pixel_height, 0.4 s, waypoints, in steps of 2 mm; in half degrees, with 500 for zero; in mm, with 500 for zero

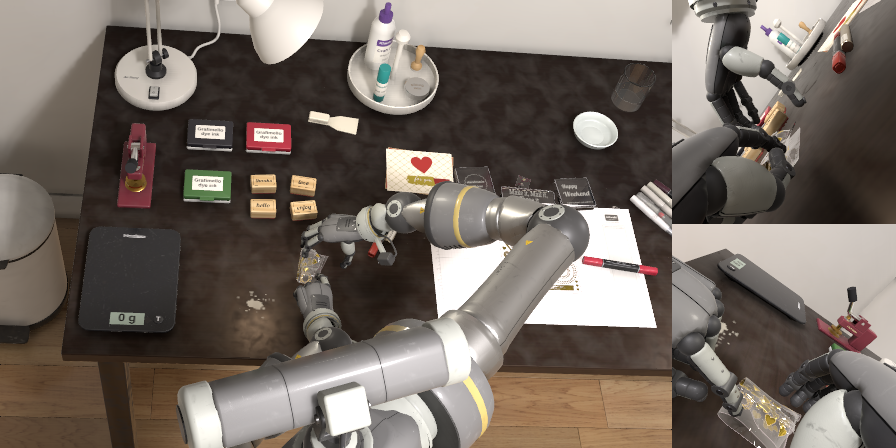R 173 1558 986, -15 99 -7, -97 -14 21, 61, tips 13 2 104, 18 76 105, 3 76 105, -10 77 102, -23 75 91. L 151 1593 904, -20 91 36, 0 37 -93, 0, tips 27 -65 80, 24 -92 102, 5 -33 54, -8 -32 50, -18 -32 46. Camera 2360, 10 82 56, 99 -12 0

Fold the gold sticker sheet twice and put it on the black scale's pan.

R324257401500500500501t500500500i500500500m500500500r500500500l499503499 L309304380500500500500t500500500i500501500m499500500r500500500l500501501
